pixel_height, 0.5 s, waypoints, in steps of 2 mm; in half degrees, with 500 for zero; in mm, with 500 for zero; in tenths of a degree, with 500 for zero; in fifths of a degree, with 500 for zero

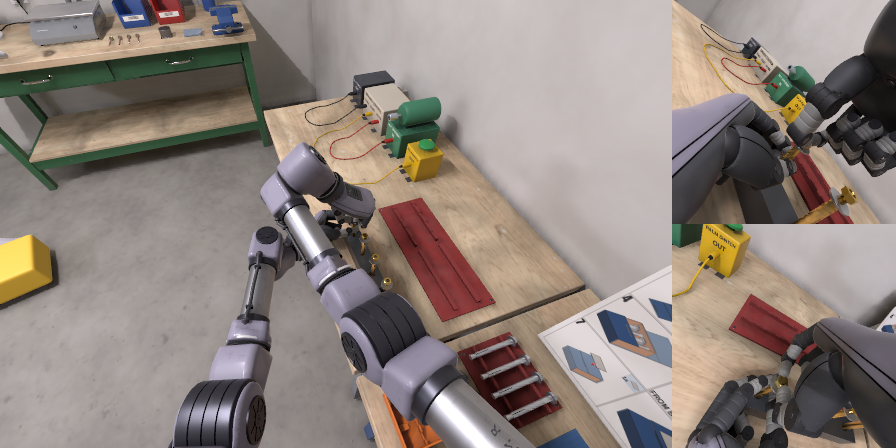R 45 559 452, 0 100 1, 99 0 15, 3, tips 14 33 108, 22 57 111, 5 45 63, -12 43 56, -28 40 51. L 46 587 454, 99 16 2, 2 0 -100, 0, tips 15 -40 124, 21 -54 124, 5 -56 124, -12 -43 55, -28 -40 51. Base. Head -16 52. Camera 1457, 0 78 62, 100 0 0

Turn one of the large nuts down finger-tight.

R352221448499499500512t501493500i501512498m500498507r500499505l501497505 L352226435500500500500t506468483i499513494m500519489r500500500l500500500 B500500500
